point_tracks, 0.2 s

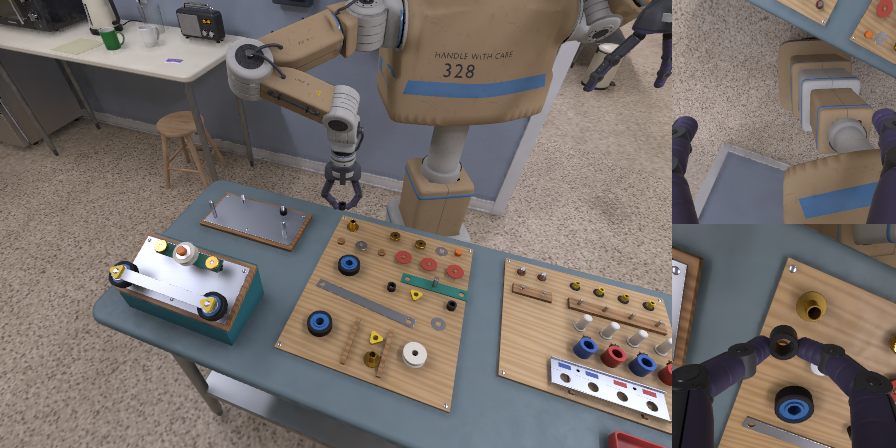R 17 -52 994, 0 70 71, 100 2 -2, 15, tips 0 -16 145, 0 15 146. L 573 -279 717, 0 70 71, -99 8 -8, 126, tips 0 75 146, 0 -74 147. Base. Camera 1653, 0 -70 -71
0: (342.0, 168.5, 0.909)
1: (334.9, 203.9, 0.994)
2: (347.7, 204.1, 0.993)
3: (0.000, -0.016, 0.145)
4: (0.000, 0.015, 0.146)
10: (664.9, 14.1, 0.631)
11: (590.7, 83.4, 0.711)
12: (659.4, 79.9, 0.723)
13: (0.000, 0.075, 0.146)
14: (0.000, -0.074, 0.147)
base: (0.000, 0.000, 0.000)

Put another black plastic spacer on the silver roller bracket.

0: (327.0, 163.1, 0.912)
1: (323.9, 198.8, 0.998)
2: (331.4, 199.2, 0.996)
3: (0.000, -0.012, 0.144)
4: (0.000, 0.009, 0.143)
10: (664.9, 14.0, 0.631)
11: (590.8, 83.4, 0.711)
12: (659.4, 79.9, 0.723)
